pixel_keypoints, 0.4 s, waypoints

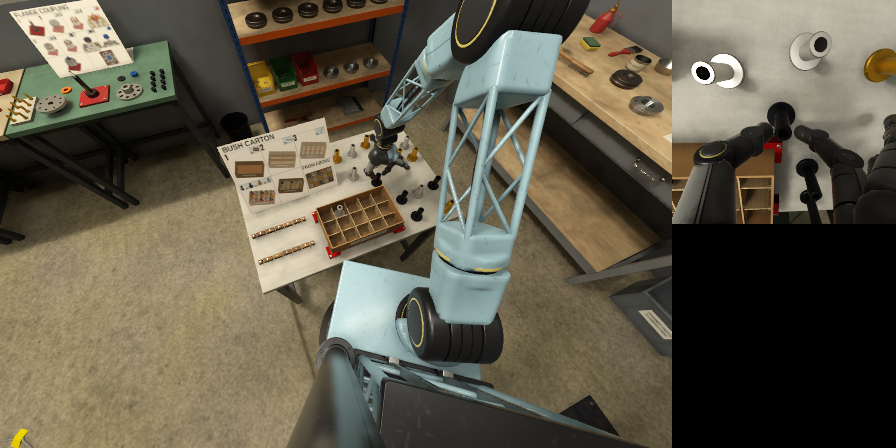R 194 -226 1008, 6 41 91, 93 -36 10, 28, tips 0 -27 176, 30 124 157, 0 24 178, -30 125 156. Base. Head 13 65. Camera 887, 0 -43 -90

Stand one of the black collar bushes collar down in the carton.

R545397500539425501545422499t500514495i500493506m500480493r500493506 B500500500 E497500
